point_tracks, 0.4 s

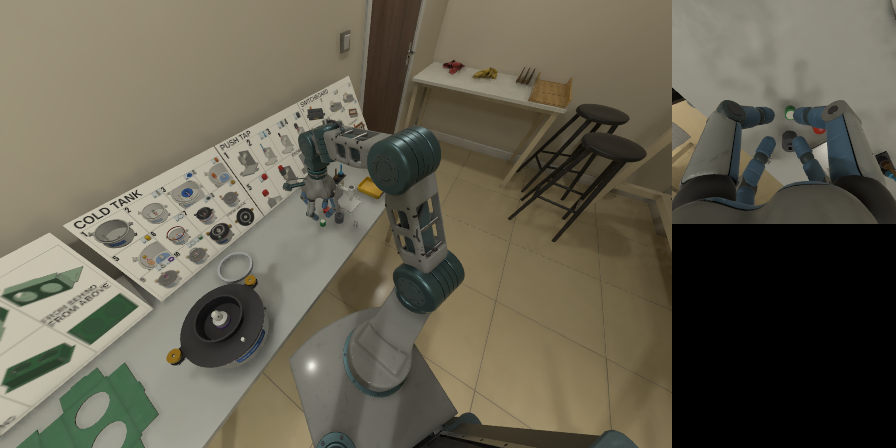R -56 -48 797, 0 65 76, 44 -68 58, 42, tips 0 -31 157, 30 0 157, 0 30 157, -30 0 157. Base. Camera 678, 0 -64 -77
0: (317.4, 183.1, 0.706)
1: (315.0, 215.3, 0.779)
2: (323.4, 204.1, 0.815)
3: (0.000, -0.031, 0.157)
4: (0.030, 0.000, 0.157)
5: (0.000, 0.030, 0.157)
6: (-0.030, 0.000, 0.157)
base: (0.000, 0.000, 0.000)

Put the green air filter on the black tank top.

0: (320.1, 187.6, 0.740)
1: (317.6, 217.9, 0.814)
2: (325.5, 206.9, 0.849)
3: (0.000, -0.030, 0.157)
